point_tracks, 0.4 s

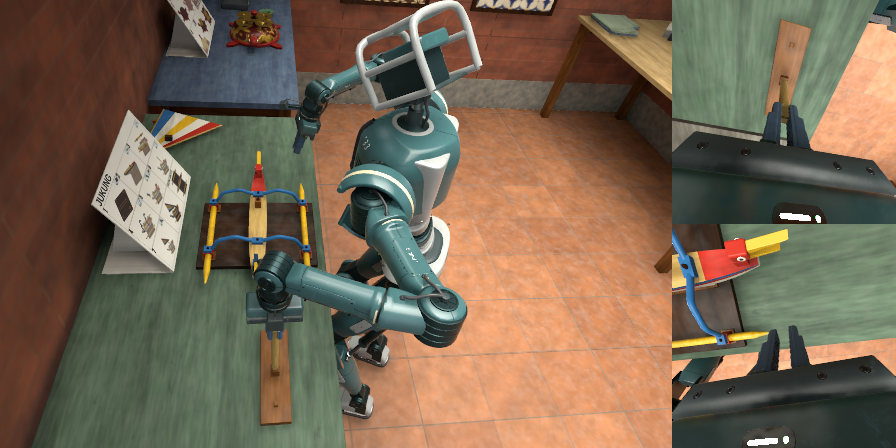R -129 -252 1529, -35 70 62, -19 -71 68, 15. L -130 233 989, -9 70 70, 99 -2 14, 9. Base. Camera 1062, 9 -71 -70
0: (307.4, 116.3, 1.454)
1: (296.6, 150.0, 1.517)
2: (295.2, 143.7, 1.541)
10: (273.7, 298.8, 0.905)
11: (280.8, 331.5, 0.992)
12: (267.1, 332.2, 0.987)
base: (0.000, 0.000, 0.000)

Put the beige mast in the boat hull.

10: (273.7, 295.6, 0.898)
11: (278.8, 329.0, 0.983)
12: (269.2, 329.4, 0.981)
